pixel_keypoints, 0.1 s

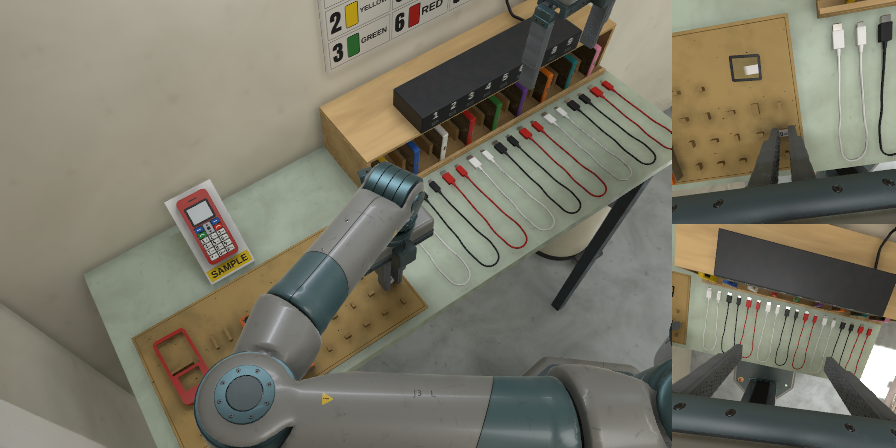R 348 -258 873, 7 53 85, 80 -54 27, 128. L 94 95 973, 7 53 85, 85 -48 23, 13. Base. Camera 904, -7 -53 -85

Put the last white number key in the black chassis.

R743153500687285500752220500 L553525491559571491546583493 B500500500
